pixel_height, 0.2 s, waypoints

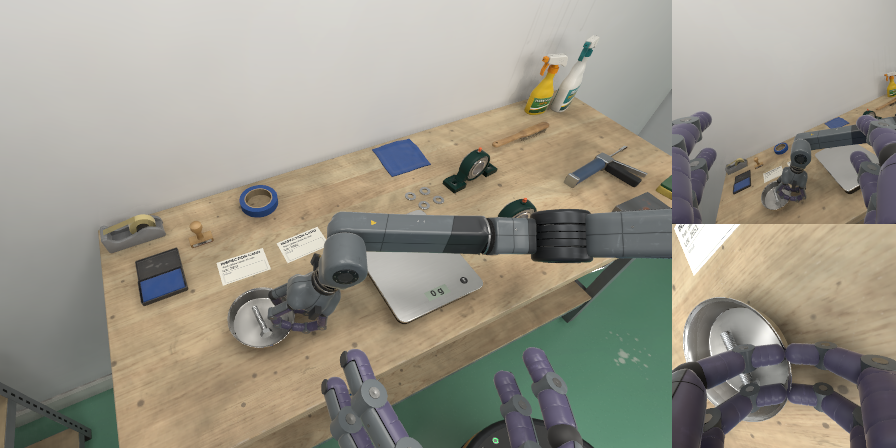R -106 821 414, -48 88 0, 88 48 3, 0, tips 22 -8 155, 22 11 156, -22 11 156, -22 -7 156. L 90 326 109, -19 7 98, 93 35 15, 151, tips 22 88 176, 22 -88 176, -22 -88 176, -22 88 176. Camera 845, 0 76 65, 100 0 0

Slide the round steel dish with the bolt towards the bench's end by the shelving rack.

R278351020499499499500t500515488i500474481m500474481r500526479 L442381519
